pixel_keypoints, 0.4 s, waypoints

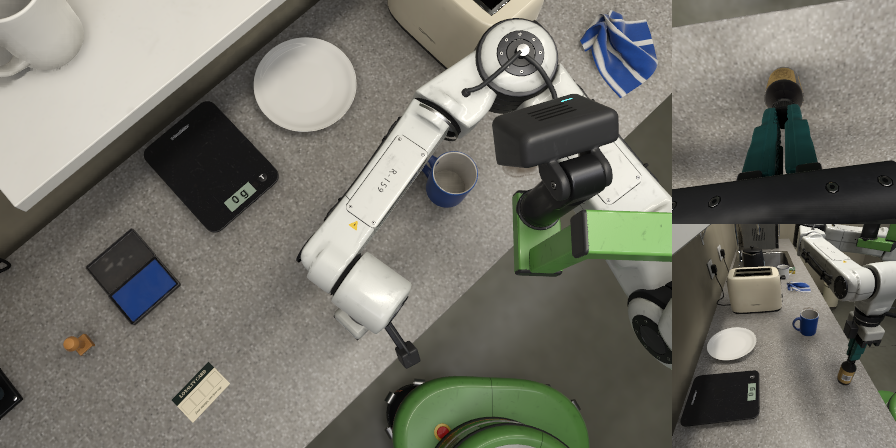R 48 134 920, 1 22 97, -70 70 -15, 10. Camera 1059, -2 -23 -97

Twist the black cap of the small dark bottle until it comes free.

R532615511528612511530640508
